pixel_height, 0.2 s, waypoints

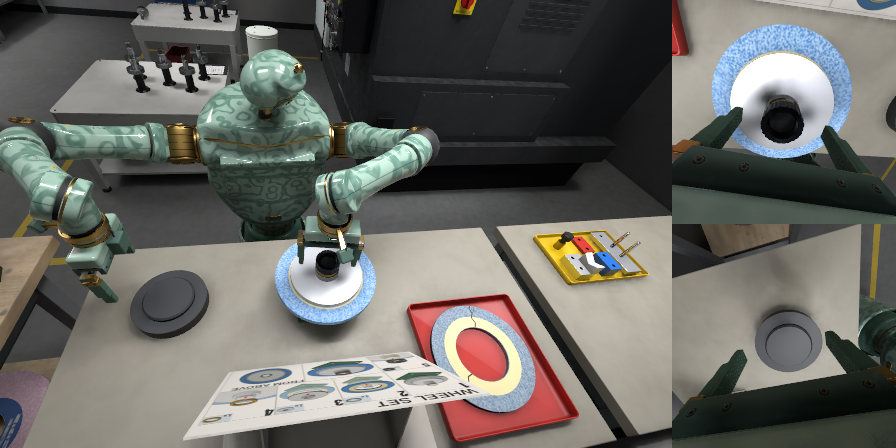R -397 573 347, -1 100 0, -16 0 99, 110. L 38 564 405, -1 100 2, -100 -1 -2, 110. Base. Camera 731, 7 74 67, 99 -10 0

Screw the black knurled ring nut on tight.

R119271158500500500501 L329248200500491500500 B500500500
